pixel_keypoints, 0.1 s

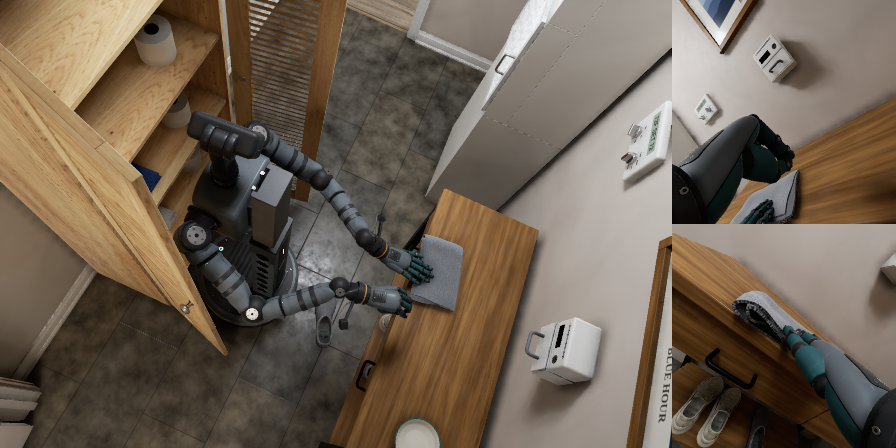R 234 152 1738, 20 48 85, 91 23 -34, 30, tips 56 104 74, 27 144 97, 5 153 102, -18 145 97, -40 122 86. L 204 270 1503, 59 43 68, -78 10 61, 0, tips 13 -40 124, 22 -49 125, 5 -50 125, -13 -51 122, -27 -53 109. Camera 2402, 13 -37 -92

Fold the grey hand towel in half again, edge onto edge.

R565542501563563500573567502i500500499m499499502r501499501l500501498 L545613500t500497498i501498500m499501500r500500500l499499500
